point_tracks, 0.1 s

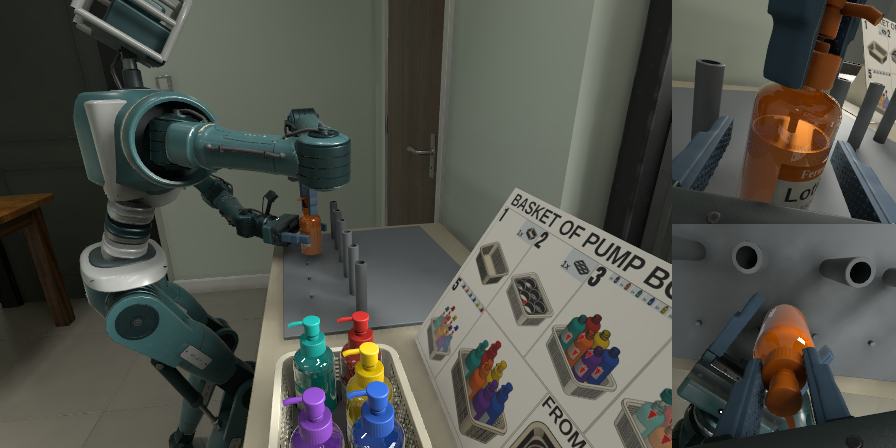R -66 -38 948, 4 94 34, 47 29 -84, 31. L -55 23 966, 91 11 -40, -42 33 -85, 80. Base. Camera 1241, -4 -94 -34
0: (305.1, 159.7, 0.907)
1: (304.4, 205.2, 0.969)
2: (312.7, 210.3, 0.927)
10: (273.1, 226.6, 1.014)
11: (303.5, 239.1, 0.923)
12: (321.9, 225.4, 1.008)
base: (0.000, 0.000, 0.000)

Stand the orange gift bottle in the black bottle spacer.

0: (304.4, 145.2, 0.896)
1: (306.0, 193.6, 0.945)
2: (309.2, 195.4, 0.928)
10: (273.1, 226.7, 1.014)
11: (303.5, 239.1, 0.923)
12: (321.8, 225.3, 1.008)
